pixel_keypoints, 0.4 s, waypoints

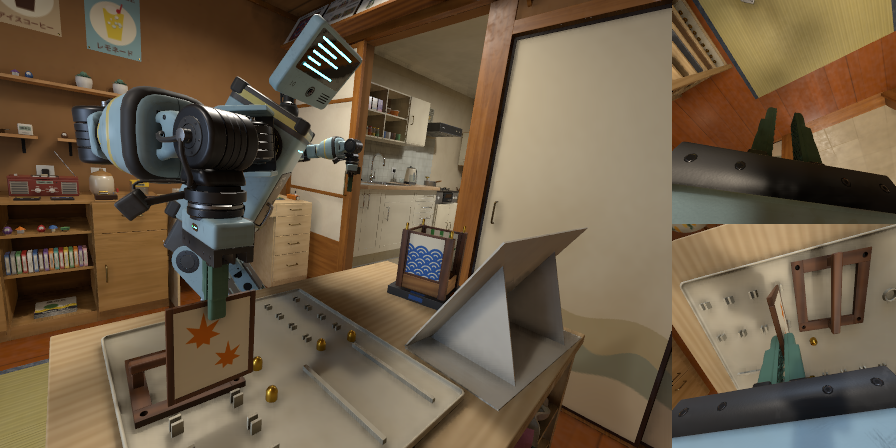R -156 107 393, -9 98 19, -66 -20 72, 4. L 67 -174 1523, -9 98 20, -3 -20 98, 20. Base. Camera 360, 9 -98 -19

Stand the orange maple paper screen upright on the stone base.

R459395720457511719450508703 L515410500 B500500500
